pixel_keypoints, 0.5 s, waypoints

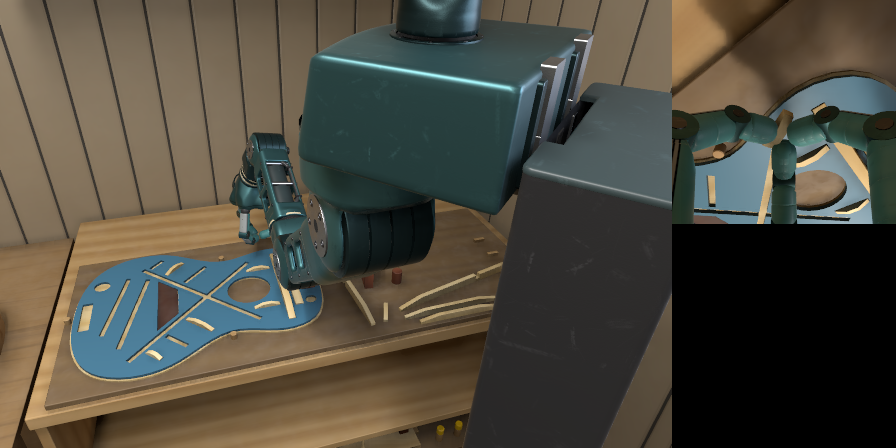R -176 34 1120, 2 88 48, 66 35 -66, 9, tips 0 -15 137, 10 6 136, -10 6 136. Base. Camera 665, 0 -85 -52

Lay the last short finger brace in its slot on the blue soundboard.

R340466472347538468353542475t500508495i498495498m502495497 B500500500
